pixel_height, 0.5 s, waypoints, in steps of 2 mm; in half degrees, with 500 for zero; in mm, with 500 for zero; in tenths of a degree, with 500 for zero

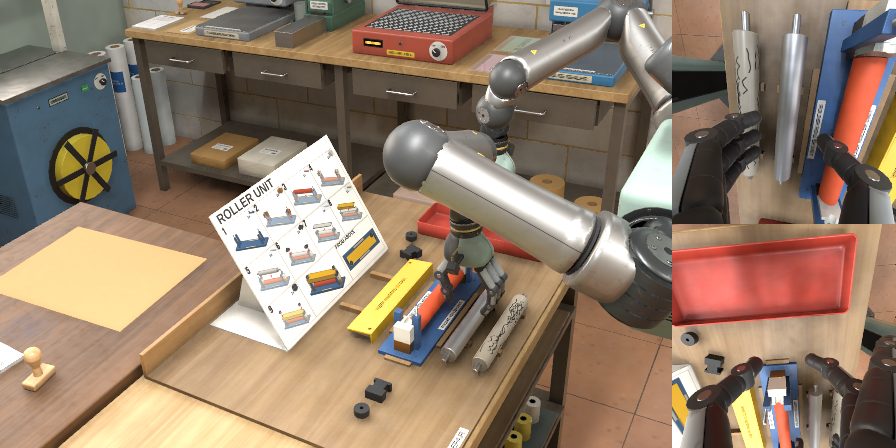R 292 833 1505, 0 100 0, 86 0 -51, 48, tips 0 -34 145, 23 101 131, 0 32 146, -23 102 130. L 214 880 1249, 9 99 -5, -86 10 51, 64, tips 0 47 145, 23 -34 147, 0 -34 147, -23 -34 147. Base. Camera 1825, -3 49 87, 100 5 0

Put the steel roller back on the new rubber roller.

R490211496500500500501t500500500i500503498r500500500 L470308460500500500476t500482500i500508500m500508500r500509500 B500500500
